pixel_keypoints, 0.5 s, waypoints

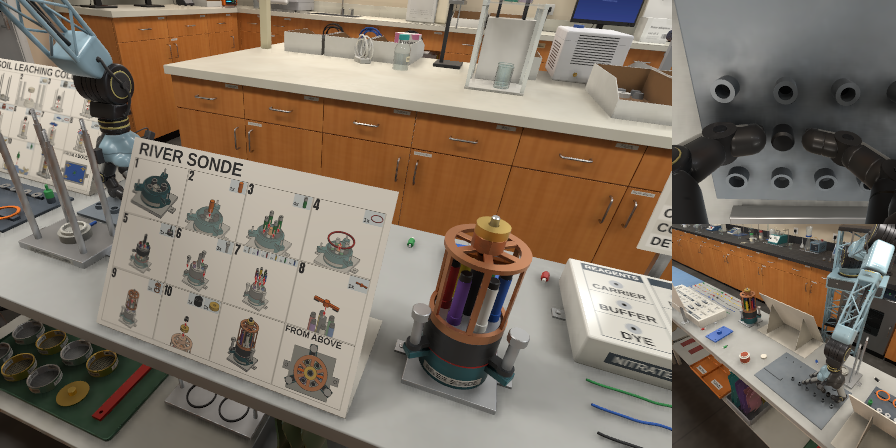R -492 -55 949, -6 85 52, 92 25 -31, 30, tips 0 -28 158, 30 125 157, 0 26 160, -30 125 157. Base. Camera 480, 6 -86 -51

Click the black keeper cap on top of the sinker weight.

R287396500292463498303468502t500506500i500500500m500493500r500500500 B500500500
